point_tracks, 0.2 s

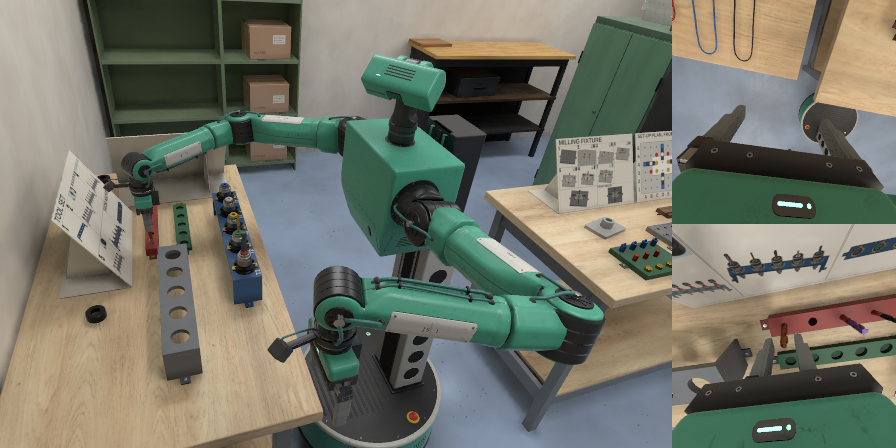R -602 2 1439, -8 83 56, -34 -55 76, 30. L -15 277 760, -9 82 56, -34 -55 76, 110. Base. Camera 960, 9 -83 -56
0: (141.4, 191.4, 1.372)
1: (147.5, 228.1, 1.420)
2: (147.2, 219.5, 1.458)
10: (332.0, 338.5, 0.693)
11: (314.3, 356.8, 0.809)
12: (339.6, 420.7, 0.710)
base: (0.000, 0.000, 0.000)

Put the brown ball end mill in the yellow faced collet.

0: (142.7, 198.3, 1.386)
1: (148.7, 234.4, 1.434)
2: (148.3, 225.8, 1.472)
10: (332.1, 338.1, 0.693)
11: (314.4, 356.6, 0.810)
12: (339.6, 420.3, 0.711)
